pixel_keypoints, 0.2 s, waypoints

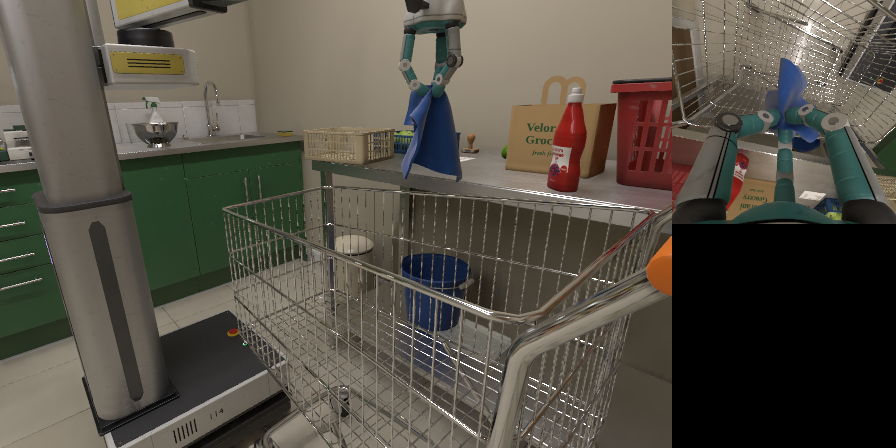R 157 -218 613, 3 95 31, -46 -26 85, 5, tips 0 -11 143, 9 4 142, -8 6 143. Camera 1112, -3 -95 -31

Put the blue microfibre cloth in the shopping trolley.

R598171454604299439585301471t500524483i469484473m529482472
